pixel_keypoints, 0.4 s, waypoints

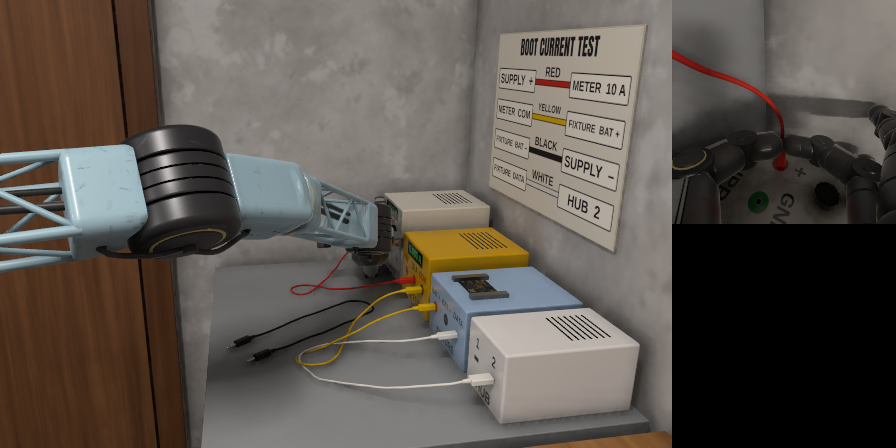R 73 44 1288, 6 13 99, -7 -99 13, 0, tips 0 -14 159, 30 94 176, 0 9 161, -30 95 176. Camera 1261, 0 -96 -28

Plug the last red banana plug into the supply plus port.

R531519497531537497530519498t500498500i500500500m500502500r500500500
